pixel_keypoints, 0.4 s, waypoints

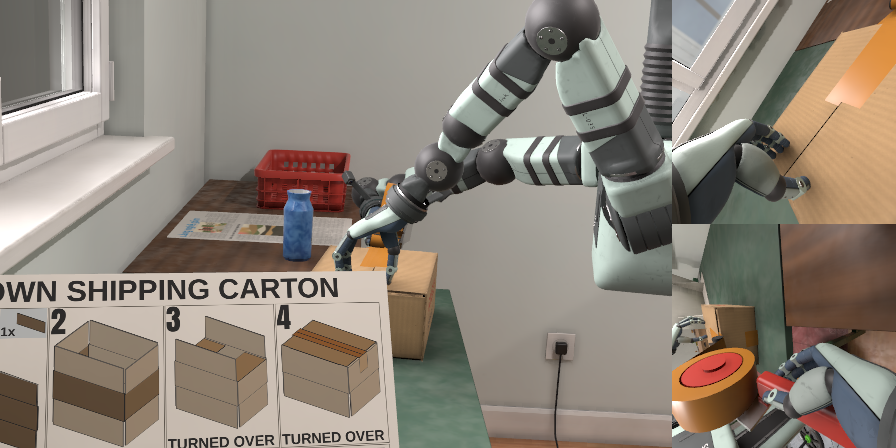R 110 15 1933, 48 -3 -88, -32 92 -21, 15, tips 14 23 104, 17 51 104, 2 49 104, -11 46 101. L 48 77 1501, -5 97 22, 97 10 -23, 46, tips 13 -11 104, 17 -68 105, 4 -70 105, -11 -71 102. Base. Camera 1274, 4 -98 -22

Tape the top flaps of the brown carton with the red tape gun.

R524518497556509496553524497t496541477i499476489m502490496r501493497 L535462500554583500509574500t500501500i500500500m500500500r500500500 B500500500
